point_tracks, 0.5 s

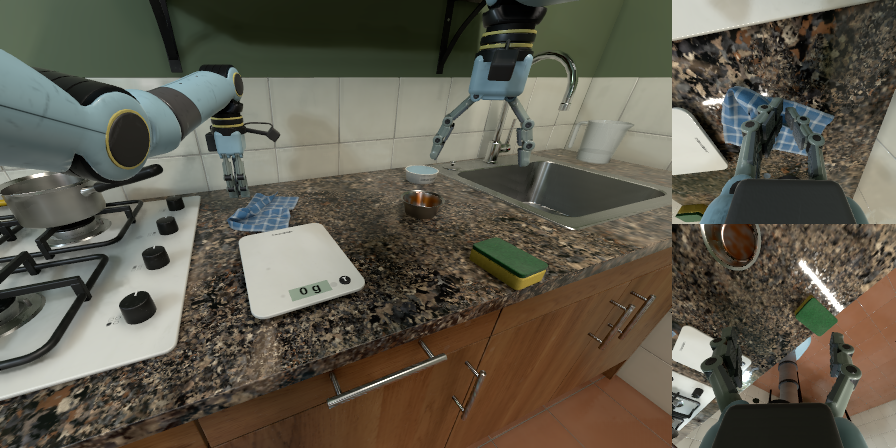R 228 -103 435, 0 88 48, 91 20 -36, 104. L -228 -74 636, 0 88 47, -17 -47 87, 4. Head 24 29. Camera 289, 0 -88 -48
0: (496.5, 76.0, 0.377)
1: (435.3, 155.9, 0.457)
2: (519.2, 164.5, 0.412)
10: (230.2, 140.3, 0.579)
11: (240.0, 190.2, 0.646)
12: (238.6, 193.9, 0.626)
head: (0.422, 0.501)

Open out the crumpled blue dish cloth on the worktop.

0: (496.5, 76.0, 0.377)
1: (435.2, 156.0, 0.457)
2: (519.1, 164.6, 0.412)
10: (238.0, 157.2, 0.604)
11: (246.4, 203.5, 0.671)
12: (247.0, 207.7, 0.649)
